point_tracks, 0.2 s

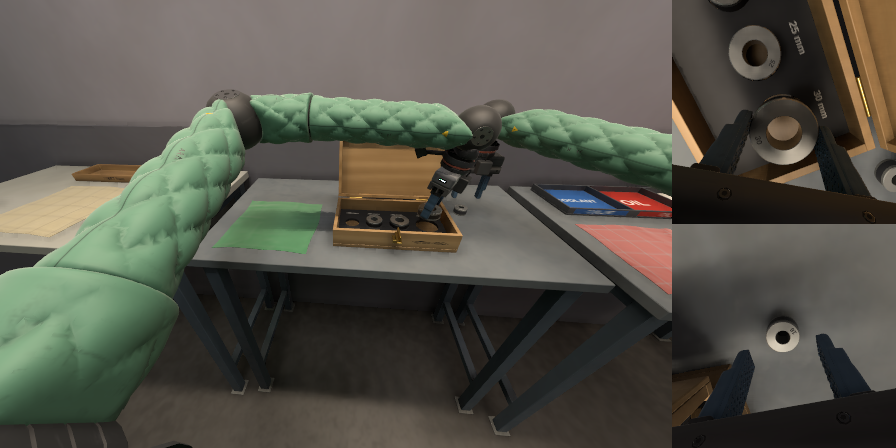R 397 -92 682, 1 82 57, 100 4 -7, 59. L 253 -42 597, -16 73 67, 64 -44 63, 58. Head 16 34. Camera 382, 0 -82 -57
0: (479.5, 153.3, 0.614)
1: (452.0, 192.3, 0.684)
2: (478.9, 193.0, 0.679)
10: (452.5, 166.9, 0.518)
11: (435.0, 201.7, 0.622)
12: (424.1, 213.4, 0.573)
head: (0.280, 0.594)

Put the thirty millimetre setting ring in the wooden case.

0: (479.5, 153.3, 0.614)
1: (450.3, 192.3, 0.685)
2: (480.5, 193.1, 0.679)
10: (452.3, 169.7, 0.521)
11: (434.1, 204.6, 0.622)
12: (425.0, 214.6, 0.580)
head: (0.278, 0.593)
